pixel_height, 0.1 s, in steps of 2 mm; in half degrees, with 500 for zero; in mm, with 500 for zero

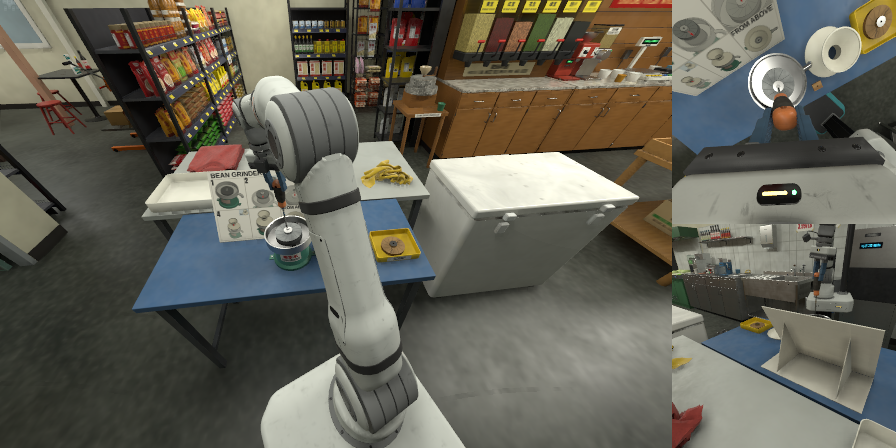R -182 410 610, 12 99 4, 95 -10 -29, 32. Camera 1558, 0 68 73, 100 0 0

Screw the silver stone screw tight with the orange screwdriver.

R278185574500452500491
